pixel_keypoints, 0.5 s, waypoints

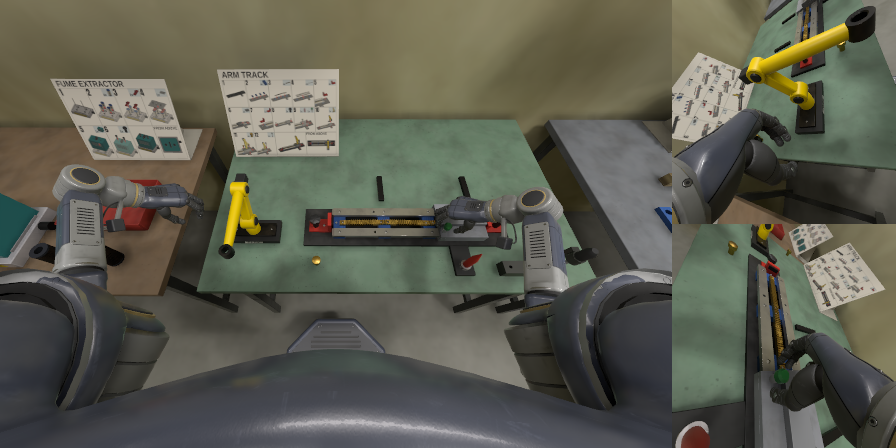R 347 8 738, 1 42 91, -86 -45 22, 38, tips 14 20 125, 24 72 125, 6 73 125, -9 39 63, -22 40 56. L -428 -20 702, -1 47 88, -86 44 -24, 32, tips 15 -23 125, 24 -70 125, 6 -70 126, -10 -40 66, -21 -39 59. Base. Head 0 62. Camera 745, 0 -47 -88

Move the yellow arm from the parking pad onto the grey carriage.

R627463452618502458597487461t500500500i500500500m500500500r500501502l500500503 L329453500344495499365482502t500500500i500500500m500500500r500500500l500500500 B500500500 E500500
